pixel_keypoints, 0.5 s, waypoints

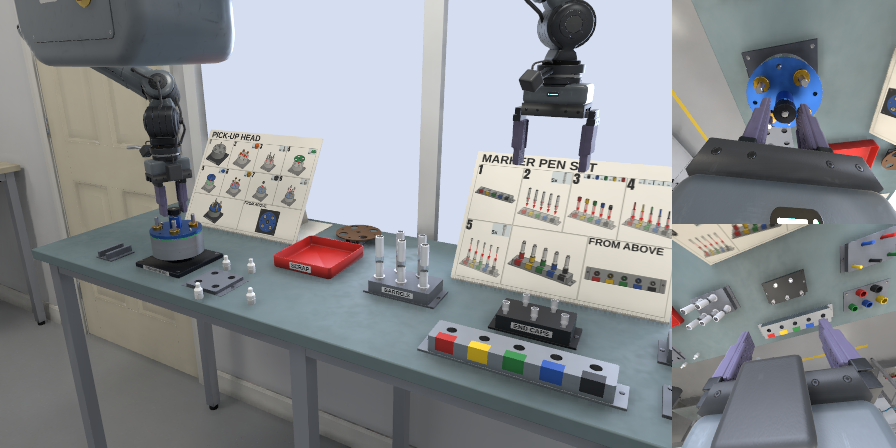R 354 -105 854, 2 95 32, 79 18 -59, 94. L -393 -37 1249, 2 95 32, 78 -22 59, 38. Base. Camera 496, -2 -95 -32

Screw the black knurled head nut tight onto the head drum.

R720292500 L331403500339471508336481492 B500500500
